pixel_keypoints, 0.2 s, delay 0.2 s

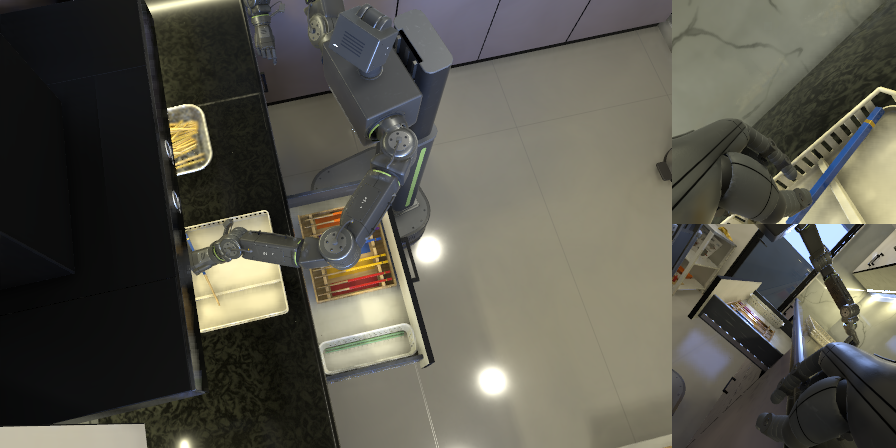R -215 -558 1921, 8 63 78, 18 76 -63, 1, tips 19 27 105, 18 52 106, 4 29 64, -7 28 54, -17 30 50. L -402 117 1658, -22 37 90, 95 -14 29, 1, tips 19 -27 105, 18 -52 105, 5 -29 64, -8 -28 55, -17 -30 49. Base. Camera 1847, -1 -33 -94

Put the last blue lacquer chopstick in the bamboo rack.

R430207500436253498436256502t500500500i500500500m500500500r500500500l501500500 L355539498365556499361558502t500500500i500500500m500500500r499500500l500500500 B500500500
